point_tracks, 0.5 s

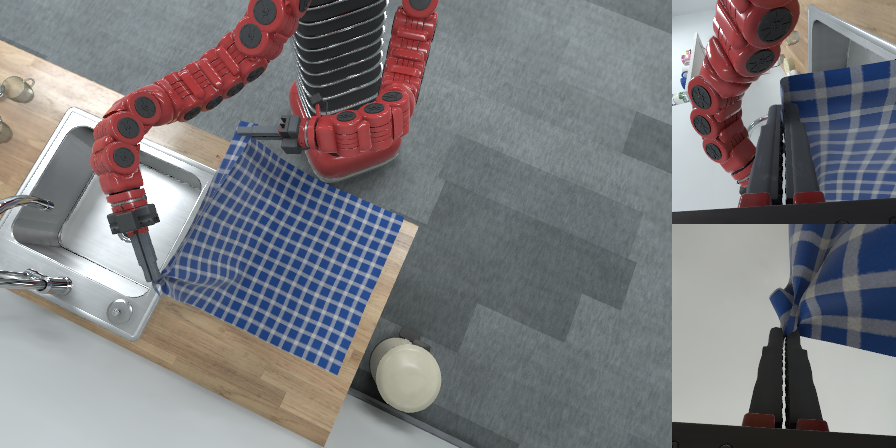R -369 102 845, 23 96 18, 97 -24 4, 2. L -198 -198 910, -96 -7 28, 25 29 92, 2. Camera 1138, 0 -18 -98
0: (132.5, 216.5, 0.824)
1: (145.9, 275.2, 0.844)
2: (156.8, 272.5, 0.845)
10: (295.3, 132.3, 0.876)
11: (246.0, 134.2, 0.920)
12: (241.4, 129.2, 0.900)

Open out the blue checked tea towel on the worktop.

0: (131.6, 215.8, 0.836)
1: (145.4, 273.3, 0.859)
2: (155.1, 270.9, 0.859)
10: (291.7, 132.7, 0.890)
11: (243.4, 134.6, 0.934)
12: (239.2, 130.1, 0.916)
